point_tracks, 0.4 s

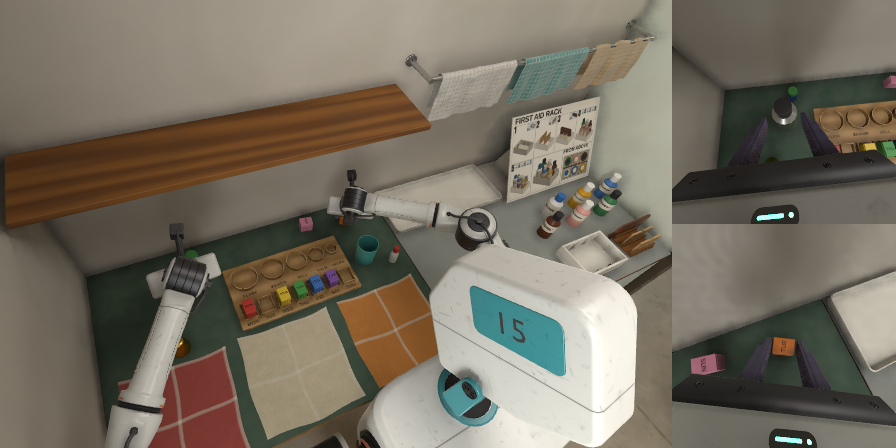R 33 -25 1297, -6 13 99, 99 14 4, 45. L -347 110 932, -36 8 93, 88 -31 37, 61. Base. Camera 1792, 12 -61 -79
0: (348.8, 208.8, 1.179)
1: (335.3, 213.6, 1.296)
2: (355.6, 216.4, 1.299)
10: (183.4, 273.3, 0.820)
11: (200.3, 265.1, 0.947)
12: (164.1, 277.7, 0.917)
base: (0.000, 0.000, 0.000)

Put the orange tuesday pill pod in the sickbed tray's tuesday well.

0: (349.2, 207.2, 1.173)
1: (337.7, 212.5, 1.291)
2: (353.8, 214.7, 1.293)
10: (183.4, 273.1, 0.820)
11: (200.3, 264.9, 0.947)
12: (164.1, 277.6, 0.917)
